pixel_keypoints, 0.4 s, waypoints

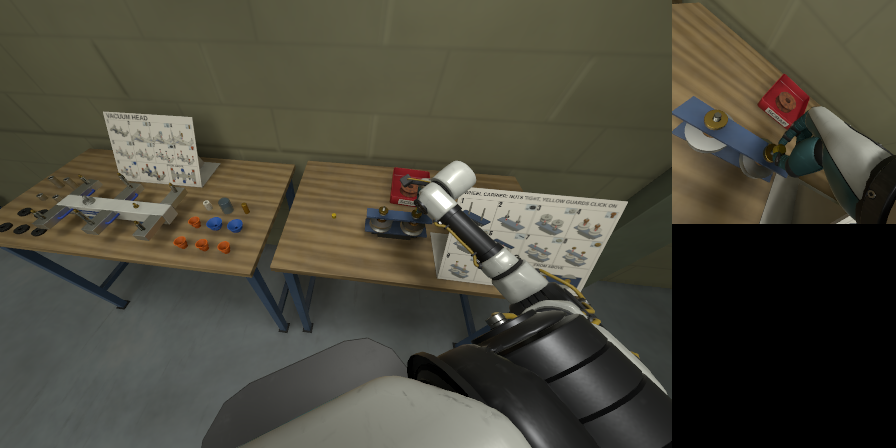R 271 -57 748, 0 64 77, 13 -76 63, 4, tips 16 34 124, 16 60 125, 7 45 63, -10 43 56, -22 42 51. Base. Head -22 50. Camera 692, 0 -64 -77

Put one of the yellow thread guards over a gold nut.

R593430504582476508581471499t501516494i503483494m500500500r500500500l500500500 B500500500
